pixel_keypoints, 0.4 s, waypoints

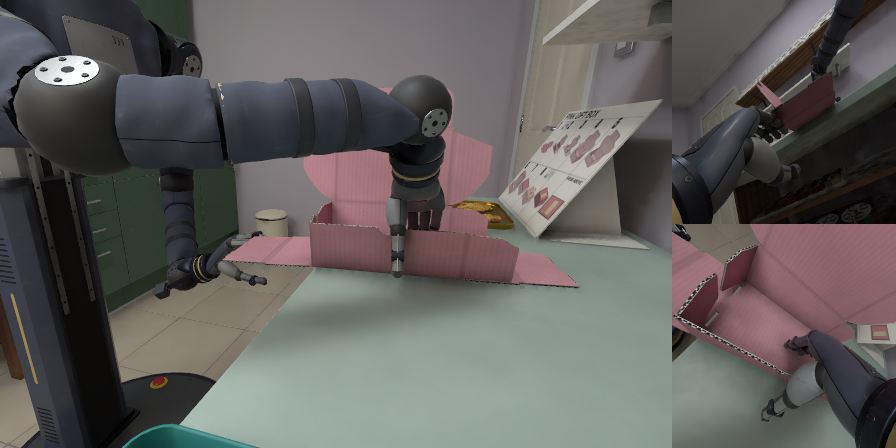R 98 52 503, -3 99 15, 27 -13 95, 96, tips 15 -12 123, 21 104 125, 2 110 125, -13 107 122, -28 105 102. L -151 88 700, 93 31 -18, -24 92 32, 52, tips 15 -13 125, 21 -81 125, 4 -80 125, -12 -80 122, -28 -83 109. Base. Camera 1011, 1 -96 -27

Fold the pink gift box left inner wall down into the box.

R569444513559577503565552504t500500500i500501499m502497502r500500500l500500500 L373510461421562470428515470t500500500i500500500m501500500r500500500l500501500 B500500500
